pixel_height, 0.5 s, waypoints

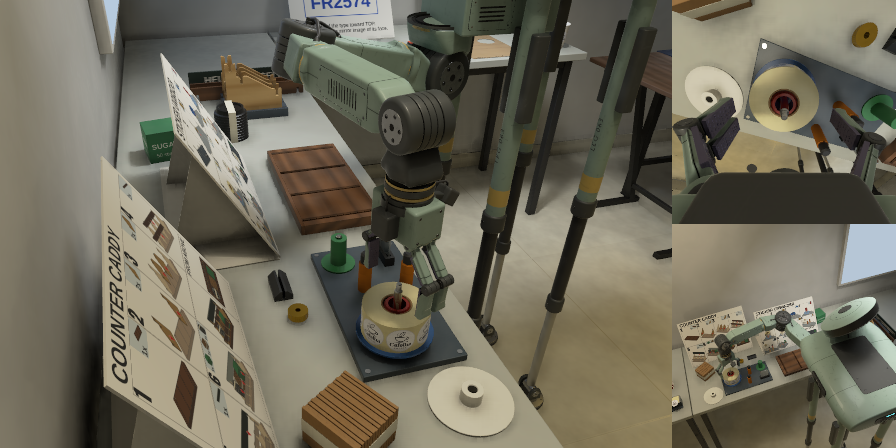R 97 503 613, -1 100 -1, -58 0 81, 113. Base. Camera 612, 1 55 84, 100 -2 0

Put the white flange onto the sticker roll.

R445299136500500499441 B500500500
